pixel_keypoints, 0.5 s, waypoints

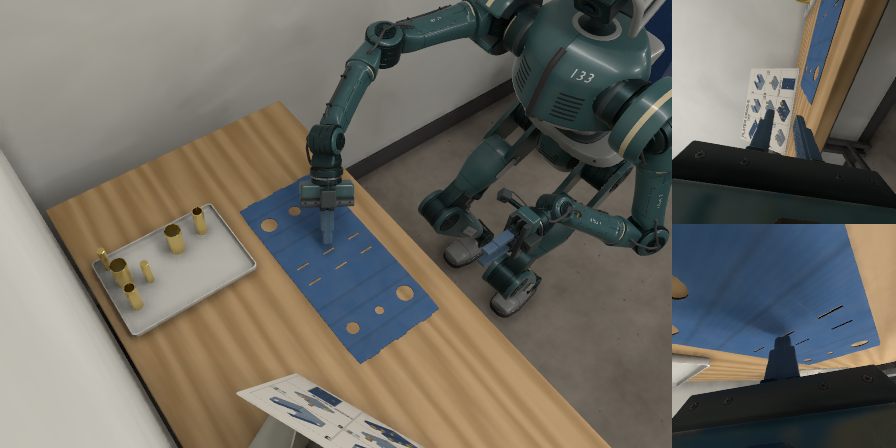R -19 28 1290, 0 96 30, 99 -3 10, 0. L 307 64 1231, -80 47 -38, -2 61 79, 28. Base. Camera 1099, 4 -57 -82

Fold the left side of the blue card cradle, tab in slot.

R490444507 L688504500 B500500500
